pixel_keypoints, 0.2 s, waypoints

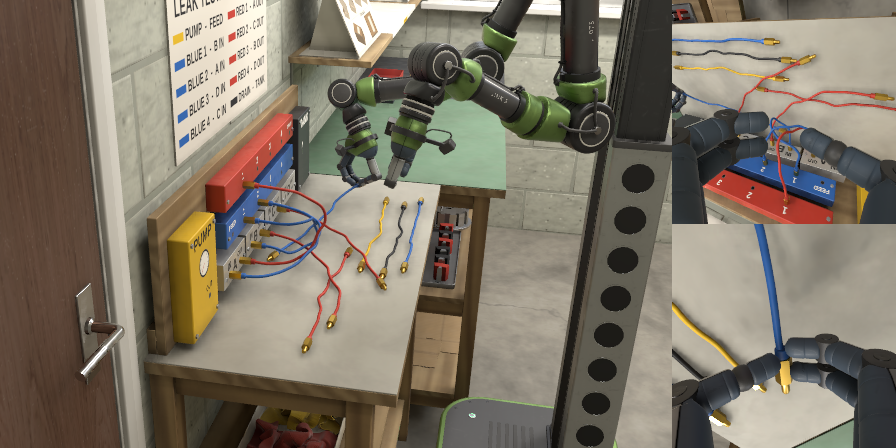R 57 -97 1986, -6 90 44, -74 -34 58, 5, tips 0 -11 126, 12 10 130, -12 11 130. L 110 -83 1460, -17 67 72, -33 65 -68, 24, tips 0 22 130, 12 -20 131, -12 -20 131. Base. Camera 1614, 2 -92 -40

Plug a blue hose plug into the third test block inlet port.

R546374494545441497539438495t500508496i500490494m500489493 L561371550543453544549429546t500501500i500500499m500500500 B500500500
